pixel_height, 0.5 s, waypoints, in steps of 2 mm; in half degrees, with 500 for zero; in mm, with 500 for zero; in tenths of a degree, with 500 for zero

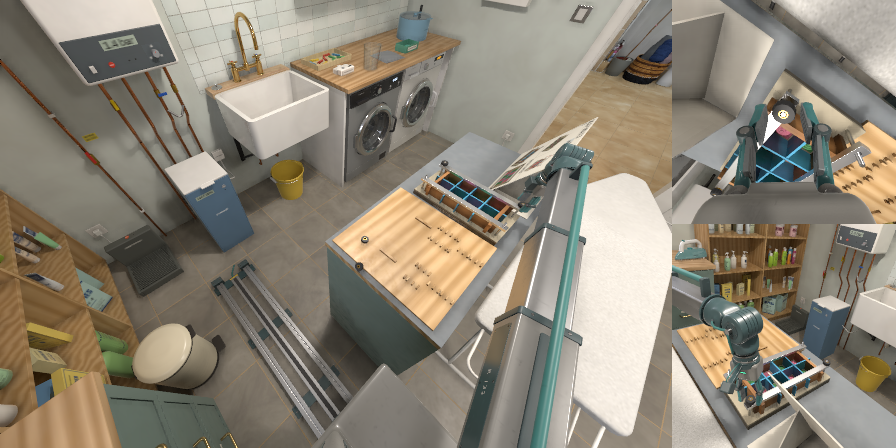R 695 664 614, 7 99 14, -22 15 -96, 40. Base. Camera 1613, 0 79 62, 100 0 0

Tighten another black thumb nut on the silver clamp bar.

R523202474507601515460
